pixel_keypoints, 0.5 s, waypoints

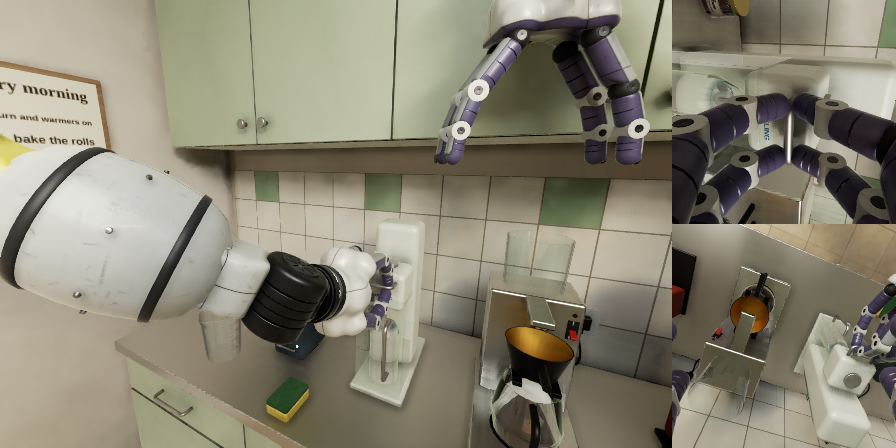R 291 -112 435, 0 98 22, -99 -2 11, 202, tips 29 -117 235, 29 116 235, -29 116 235, -29 -116 235. L 84 144 652, 44 17 88, 17 -98 10, 2, tips 29 20 234, 29 -7 232, -29 -9 233, -29 20 234. Camera 593, 0 -98 -22

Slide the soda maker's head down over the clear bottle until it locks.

R701260501 L515603504536595502535605503t500479491i500525487m500527485r500469486
